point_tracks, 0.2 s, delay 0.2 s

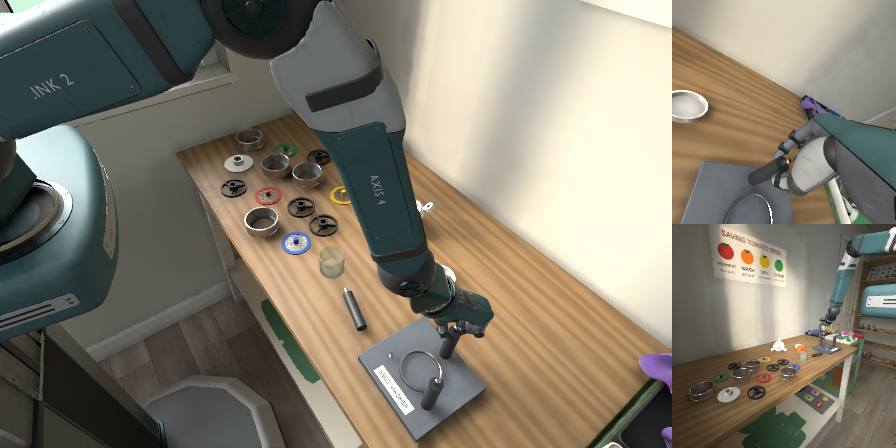R 203 186 675, -1 69 72, 100 -1 2, 6, tips 9 32 124, 22 61 126, 7 45 70. Camera 718, 0 -69 -72
0: (471.7, 292.3, 0.588)
1: (446.3, 331.9, 0.675)
2: (461.2, 331.7, 0.675)
3: (0.009, 0.032, 0.124)
4: (0.022, 0.061, 0.126)
5: (0.007, 0.045, 0.070)

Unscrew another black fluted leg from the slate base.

0: (471.9, 292.5, 0.588)
1: (448.0, 332.1, 0.675)
2: (459.7, 332.0, 0.675)
3: (0.001, 0.036, 0.124)
4: (0.028, 0.057, 0.126)
5: (0.007, 0.045, 0.069)
